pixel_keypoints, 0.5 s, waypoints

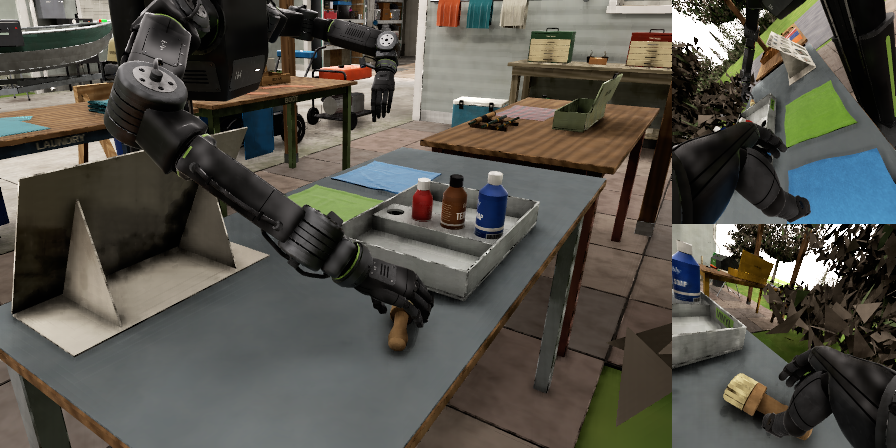R 100 128 782, 21 70 68, 97 -4 -25, 44, tips 12 11 105, 18 67 106, 3 68 105, -11 68 102, -23 70 92. L 121 -327 1488, 0 93 37, 22 -36 90, 60, tips 13 -3 104, 17 -76 105, 3 -76 105, -11 -76 102, -23 -78 91. Base. Camera 1260, 0 -93 -37

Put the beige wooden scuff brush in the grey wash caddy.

R552574514542648512582649512t500500500m500500500r500500500l500500499 L542269500542329497538336503t500500500i500500500m500500500r500500500l500500500 B500500500
